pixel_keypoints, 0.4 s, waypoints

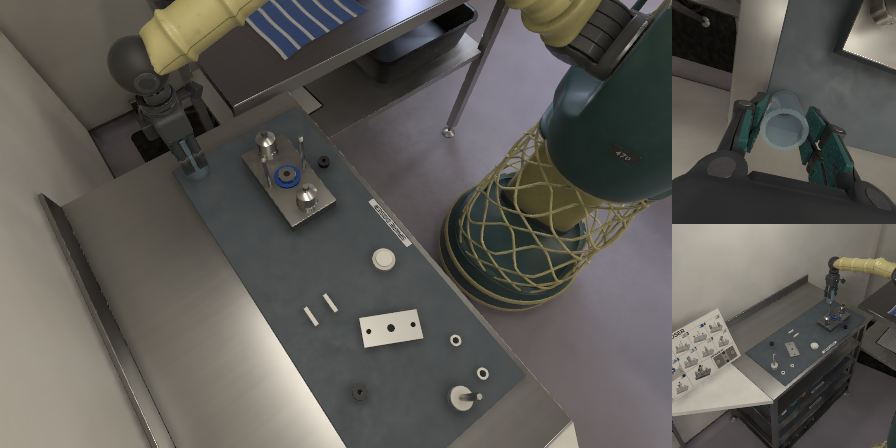R -309 -146 817, -2 43 90, 58 74 -34, 50. Camera 755, 2 -43 -90

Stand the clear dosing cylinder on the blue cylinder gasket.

R329336496345379495357409499
